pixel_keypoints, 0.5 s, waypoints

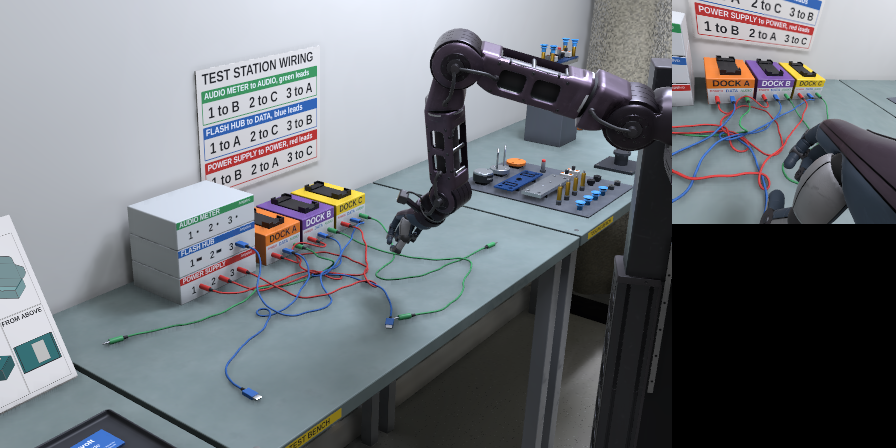R 110 50 1734, -47 84 28, -12 -37 92, 15, tips 14 20 91, 14 58 92, 5 37 62, -9 34 55, -18 33 50. Base. Camera 1642, 1 -93 -37

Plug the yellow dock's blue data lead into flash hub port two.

R577480491562569476548559475t500501499i500499500m500500500r500500500l501500499 B500500500
